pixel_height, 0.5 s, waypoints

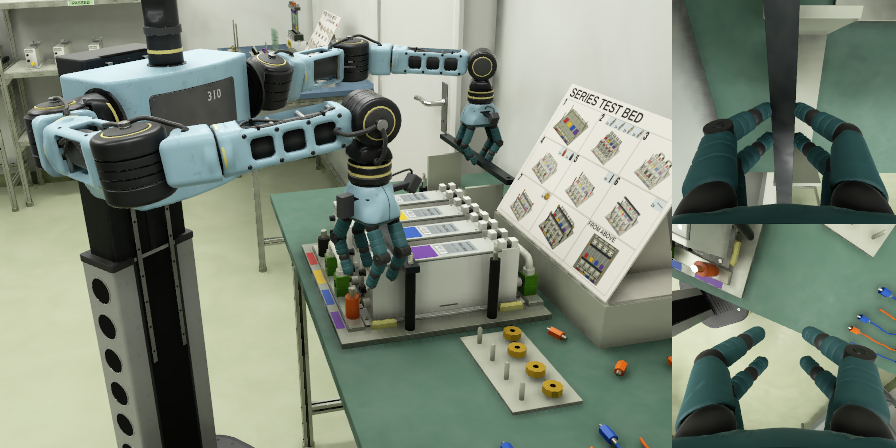R 34 445 894, -2 100 0, 61 1 -79, 37, tips 19 -27 131, 19 26 131, -19 26 131, -19 -26 131. L 326 508 1606, 0 100 0, -98 0 -20, 17, tips 19 15 131, 19 -17 131, -19 -17 131, -19 16 131. Base. Camera 645, -1 39 92, 100 3 0

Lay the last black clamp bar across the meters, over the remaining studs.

R368267200500499499499t500500500i500500500m500500500r500500500 L474145195500499500486t500469482i500544467m500543468r500459471 B500500499
